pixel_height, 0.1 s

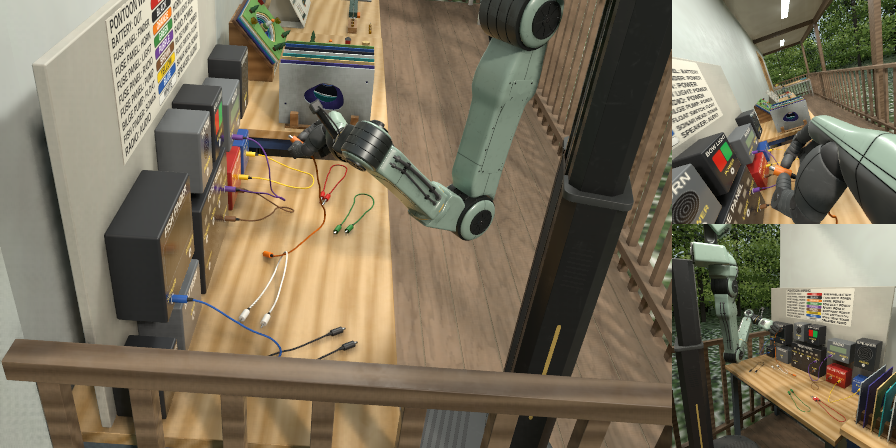R -45 616 1243, -72 57 38, 41 -9 91, 0, tips 22 41 128, 26 67 131, 8 54 76, -14 52 68. Base. Camera 964, 3 54 84, 100 -6 0

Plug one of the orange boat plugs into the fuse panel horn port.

R297125403517499499499t502509496i501492496m500500500r500500501 B500500500
